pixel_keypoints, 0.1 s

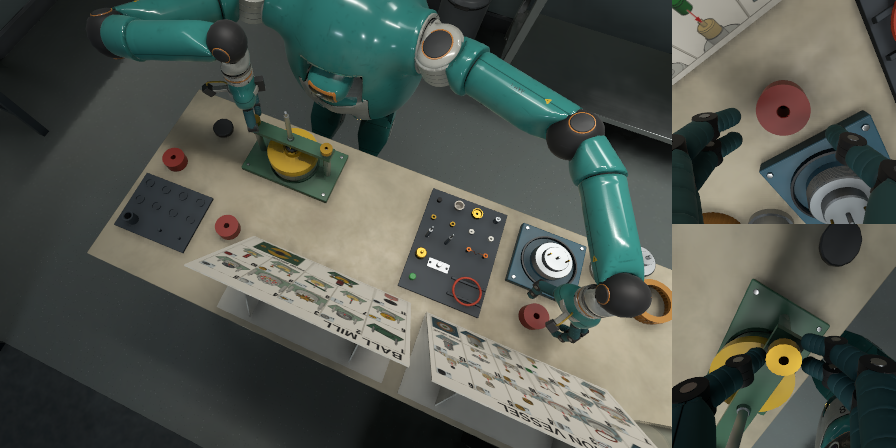R -197 -250 909, 0 35 94, -17 -92 34, 29, tips 0 -24 145, 12 23 146, -12 23 147. L 465 194 836, 0 34 94, -51 -81 29, 73, tips 0 45 145, 12 -45 146, -12 -45 146. Base. Camera 917, 0 -34 -94

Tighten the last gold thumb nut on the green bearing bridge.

R406292500422357500414330500t500500500i500500500m500499500 L741619500694601501724660499t500500500i500500500m500500500 B500500500
